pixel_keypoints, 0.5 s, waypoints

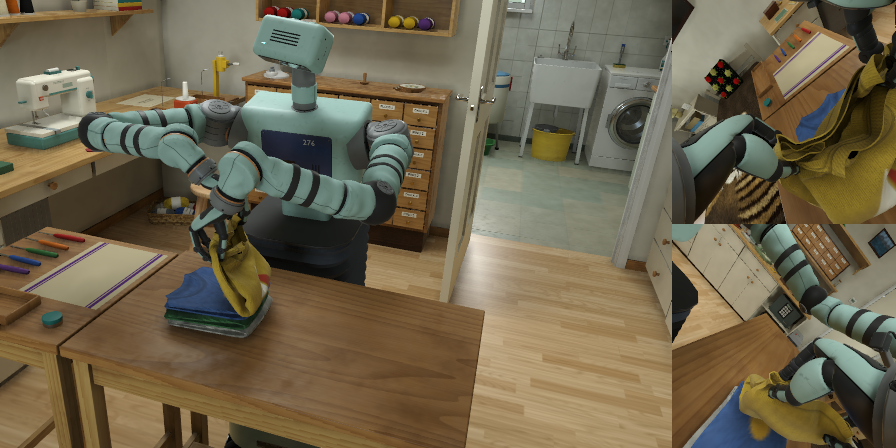R -210 -6 1238, 12 93 35, 96 -2 -28, 1, tips 11 28 105, 14 41 105, 4 43 106. L -237 62 1119, 12 92 38, 99 -8 -12, 0, tips 11 -28 105, 22 -40 105, 4 -41 106. Base. Camera 689, 5 -92 -40

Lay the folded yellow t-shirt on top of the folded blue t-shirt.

R367441520381518516387517517t503518494i502490496m500495497 L337486513362564516355567514t503480493i494510495m500507496 B500500500
